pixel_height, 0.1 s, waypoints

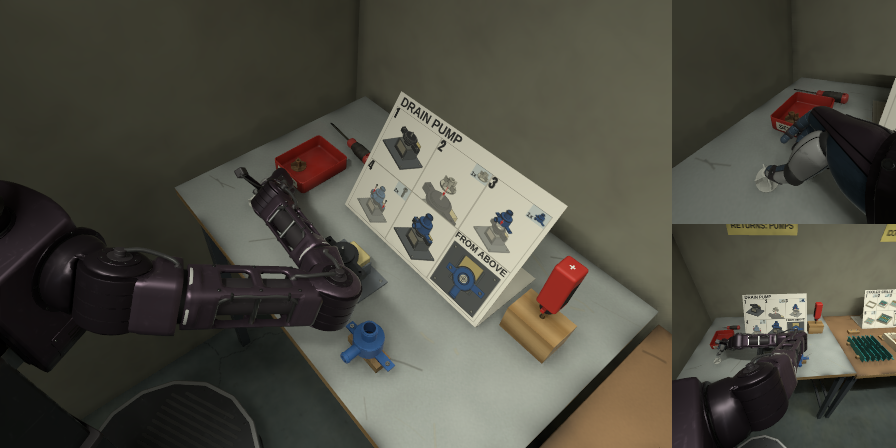R -168 819 804, -54 71 44, 62 -1 78, 22, tips 13 15 105, 13 64 106, 6 36 62, -8 34 55, -18 32 50. Base. Camera 891, 0 77 64, 100 0 0

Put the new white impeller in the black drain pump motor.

R261187069500500501501t500500500i500500500m500500500r500500500l500500500 B500500500
